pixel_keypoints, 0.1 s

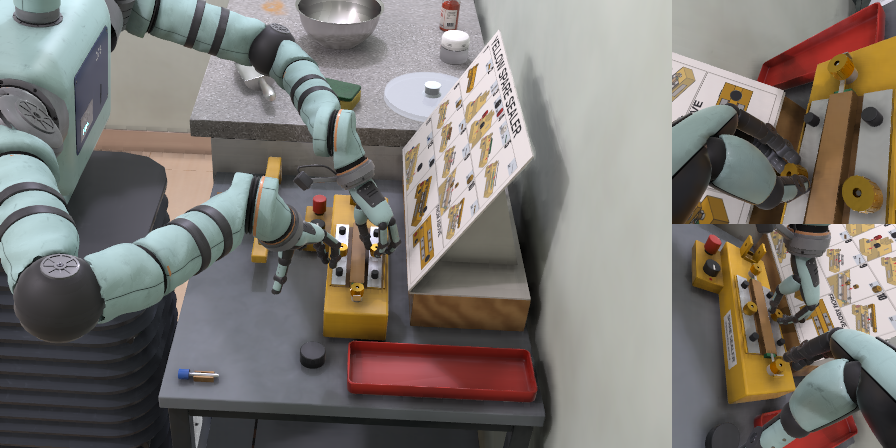R -47 72 1263, -3 80 60, 74 -39 55, 81, tips 13 -11 103, 18 88 105, 4 90 105. L 64 38 1427, 2 77 63, -73 -42 54, 12, tips 13 -27 104, 18 -50 105, 3 -53 105. Base. Camera 1769, 4 -80 -60

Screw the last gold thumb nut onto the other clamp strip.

R467474500t500500501i500502500m500500500 L538446500531528499543538501t500501500i500499500m500499500 B500500500
